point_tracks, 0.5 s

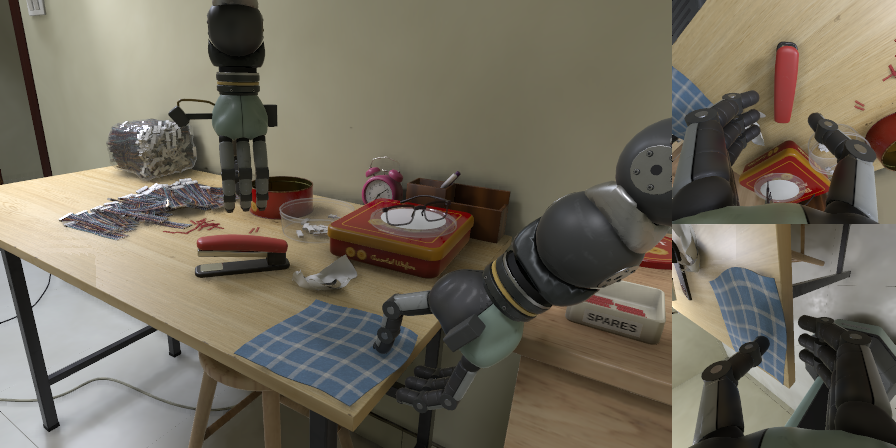R 73 152 494, -55 60 58, 63 76 -18, 33, tips 0 -26 145, 23 25 147, 0 25 147, -23 25 147. L -142 -47 685, -3 94 33, -27 -33 91, 56, tips 0 38 145, 23 -36 147, 0 -36 146, -23 -36 146. Camera 314, 2 -94 -33
0: (482.6, 307.4, 0.424)
1: (385.8, 341.3, 0.499)
2: (417.5, 380.7, 0.489)
3: (0.000, -0.026, 0.145)
4: (0.023, 0.025, 0.147)
5: (0.000, 0.025, 0.147)
6: (-0.023, 0.025, 0.147)
10: (238.7, 111.5, 0.645)
11: (240.3, 185.9, 0.720)
12: (244.5, 199.0, 0.651)
13: (0.000, 0.038, 0.145)
14: (0.023, -0.036, 0.147)
15: (0.000, -0.036, 0.146)
16: (-0.023, -0.036, 0.146)

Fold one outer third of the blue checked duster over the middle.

0: (482.5, 310.9, 0.425)
1: (386.0, 344.0, 0.500)
2: (417.7, 383.5, 0.490)
10: (239.3, 111.4, 0.645)
11: (240.6, 185.7, 0.720)
12: (245.0, 199.0, 0.651)
16: (-0.023, -0.037, 0.147)
